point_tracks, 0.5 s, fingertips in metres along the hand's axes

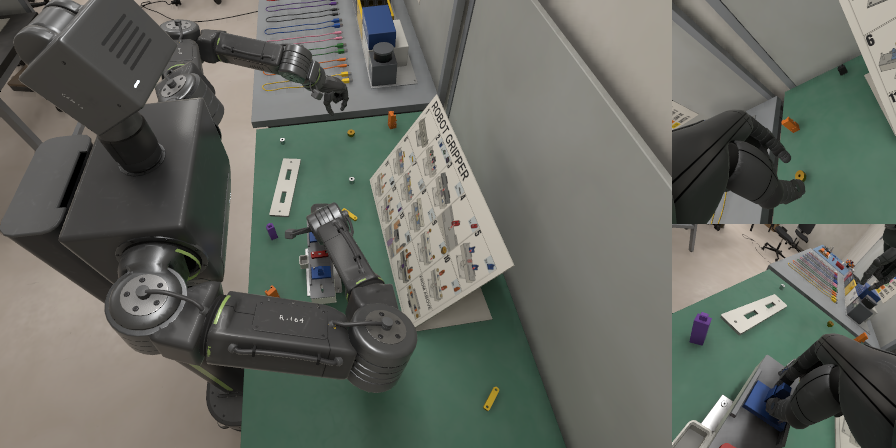R -45 16 963, -6 55 83, -7 -83 55, 2, tips 13 28 104, 13 48 106, 5 37 54, -8 35 48, -18 35 44. L 3 -320 1074, 7 56 82, -83 49 -27, 12, tips 13 -22 105, 13 -57 106, 6 -36 62, -8 -34 56, -18 -33 50. Base. Camera 912, -7 -56 -83
0: (317.9, 200.7, 0.863)
1: (317.1, 233.1, 0.957)
2: (316.7, 225.7, 0.969)
3 thumb: (0.013, 0.028, 0.104)
4 index: (0.013, 0.048, 0.106)
5 middle: (0.005, 0.037, 0.054)
6 ring: (-0.008, 0.035, 0.048)
7 little: (-0.018, 0.035, 0.044)
10: (332.9, 70.6, 0.975)
11: (331.2, 111.0, 1.070)
12: (340.6, 106.4, 1.079)
13 thumb: (0.013, -0.022, 0.105)
14 index: (0.013, -0.057, 0.106)
15 middle: (0.006, -0.036, 0.062)
16 ring: (-0.008, -0.034, 0.056)
17 little: (-0.018, -0.033, 0.050)
base: (0.000, 0.000, 0.000)

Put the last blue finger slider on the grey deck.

0: (317.9, 200.7, 0.863)
1: (317.2, 234.0, 0.955)
2: (316.7, 224.8, 0.970)
3 thumb: (0.013, 0.025, 0.105)
4 index: (0.012, 0.053, 0.106)
7 little: (-0.018, 0.035, 0.043)
10: (332.9, 70.6, 0.975)
11: (331.2, 111.0, 1.070)
12: (340.7, 106.3, 1.079)
13 thumb: (0.013, -0.023, 0.105)
14 index: (0.013, -0.056, 0.106)
16 ring: (-0.009, -0.034, 0.055)
17 little: (-0.017, -0.032, 0.050)
